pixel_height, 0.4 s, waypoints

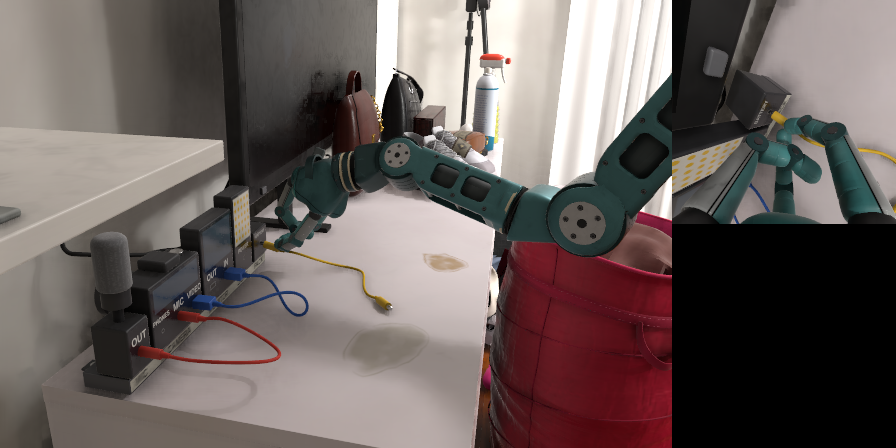R -89 351 924, -58 79 19, 75 61 -24, 14, tips 0 28 104, 8 5 149, -7 4 149. Base. Camera 405, 0 33 94, 100 0 0

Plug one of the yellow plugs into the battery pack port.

R276238054500500500486t500501499i496497497m502498498 B500500500
